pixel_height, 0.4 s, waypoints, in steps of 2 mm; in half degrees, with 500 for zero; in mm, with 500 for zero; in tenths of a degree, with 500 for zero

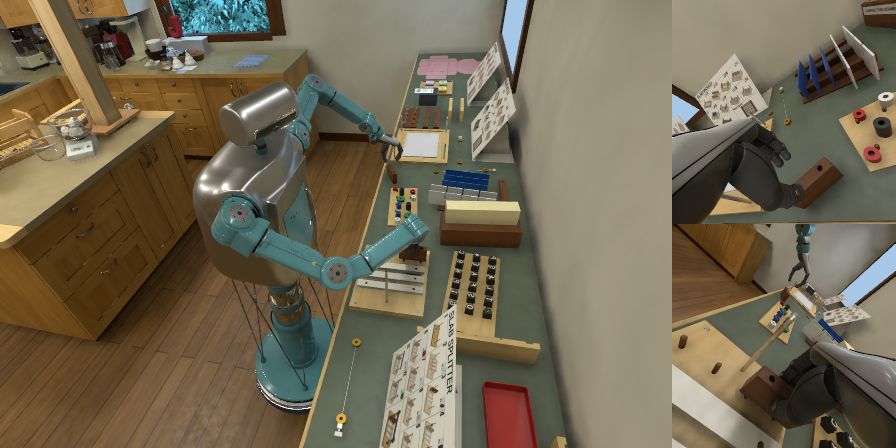R 180 953 992, 0 100 3, 30 -3 95, 15, tips 14 32 125, 21 61 126, 4 62 125. L 174 925 1577, 0 100 0, -98 0 -20, 37, tips 15 -21 124, 21 -73 125, 4 -72 125. Base. Camera 1893, -6 63 77, 100 9 0

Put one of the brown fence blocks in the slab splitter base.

R411249469500500500485t503518494i499486495m500495498 L391158484500500500499t500500500m500500500 B500500500
